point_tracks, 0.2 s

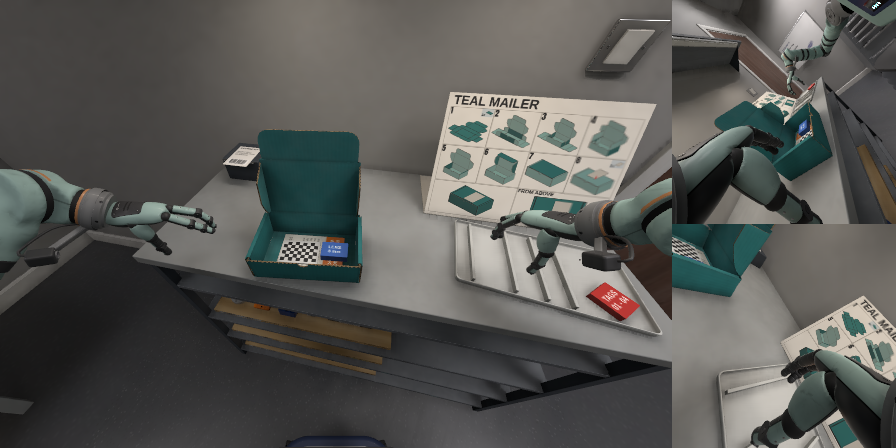R 330 49 415, -1 70 72, -26 -70 67, 68, tips 12 -1 105, 18 79 105, 3 80 105. L -280 29 424, 37 57 73, -89 45 10, 81, tips 13 10 103, 18 -90 104, 3 -90 105. Base. Head 0 31. Camera 1268, 0 -70 -71
0: (560.4, 199.5, 0.329)
1: (533.2, 269.2, 0.386)
2: (495.4, 232.2, 0.445)
3: (0.012, -0.001, 0.105)
4: (0.018, 0.079, 0.105)
5: (0.003, 0.080, 0.105)
10: (119.0, 196.8, 0.335)
11: (165.3, 250.1, 0.428)
12: (209.3, 226.8, 0.419)
13: (0.013, 0.010, 0.103)
14: (0.018, -0.090, 0.104)
15: (0.003, -0.090, 0.105)
base: (0.000, 0.000, 0.000)
head: (-0.001, 0.549)

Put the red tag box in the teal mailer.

0: (594.1, 207.6, 0.325)
1: (563.7, 277.1, 0.380)
2: (519.5, 239.3, 0.440)
3: (0.013, -0.002, 0.104)
10: (119.1, 196.8, 0.336)
11: (165.3, 250.1, 0.429)
12: (209.4, 226.8, 0.419)
15: (0.003, -0.089, 0.105)
head: (-0.003, 0.549)
